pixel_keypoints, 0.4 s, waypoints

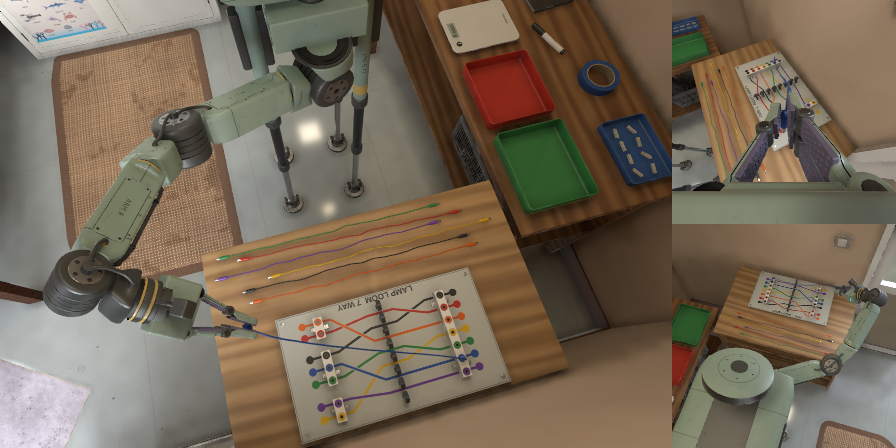R -149 166 673, 77 36 53, -22 93 -30, 7. Base. Camera 1038, 0 -32 -95

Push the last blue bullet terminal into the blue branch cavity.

R358706474421757456412773460
